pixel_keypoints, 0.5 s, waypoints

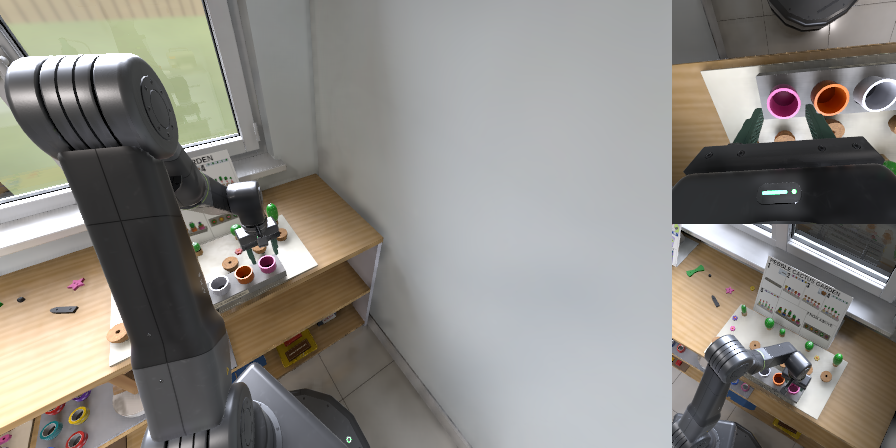R -221 96 780, 0 73 69, -85 37 -39, 61. Base. Camera 702, 0 -73 -69

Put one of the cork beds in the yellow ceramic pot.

R412479589433513580408528580 B500501500
